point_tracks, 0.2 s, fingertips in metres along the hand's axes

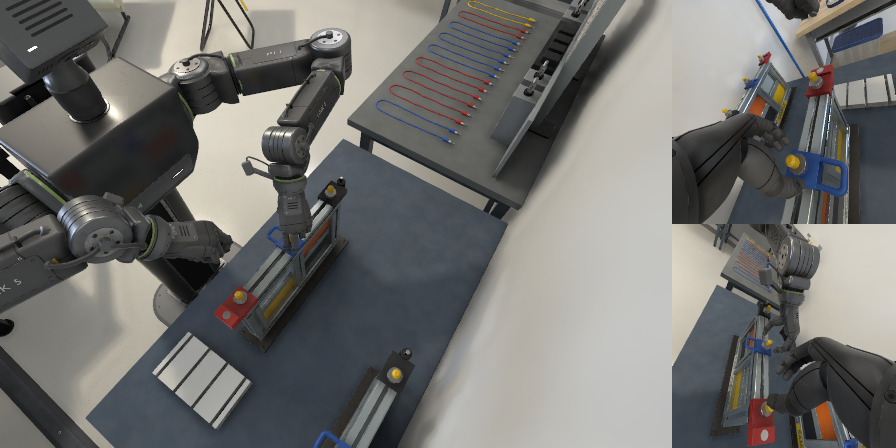R -227 51 629, -2 51 86, 90 -36 23, 26, tips 12 20 105, 20 58 106, 6 59 105, -9 34 55, -18 33 50. L -101 24 765, -8 48 87, -19 -87 46, 45, tips 12 -10 105, 20 -68 106, 5 -68 105, -8 -34 53, -18 -33 47. Base. Camera 965, 2 -51 -86
0: (183.8, 216.1, 0.526)
1: (194.4, 256.5, 0.624)
2: (219.8, 246.7, 0.635)
3 thumb: (0.012, 0.020, 0.105)
4 index: (0.020, 0.058, 0.106)
5 middle: (0.006, 0.059, 0.105)
6 ring: (-0.009, 0.034, 0.055)
7 little: (-0.018, 0.033, 0.050)
10: (285.9, 204.9, 0.660)
11: (286.4, 221.1, 0.779)
12: (290.2, 247.6, 0.750)
13 thumb: (0.012, -0.010, 0.105)
14 index: (0.020, -0.068, 0.106)
15 middle: (0.005, -0.068, 0.105)
16 ring: (-0.008, -0.034, 0.053)
17 little: (-0.018, -0.033, 0.047)
base: (0.000, 0.000, 0.000)

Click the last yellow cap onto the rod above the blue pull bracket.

0: (183.8, 215.9, 0.526)
1: (194.3, 256.4, 0.624)
2: (219.8, 246.6, 0.635)
3 thumb: (0.012, 0.020, 0.104)
10: (284.9, 198.9, 0.642)
11: (285.6, 216.3, 0.762)
12: (289.4, 243.4, 0.732)
16 ring: (-0.008, -0.033, 0.056)
17 little: (-0.017, -0.032, 0.050)
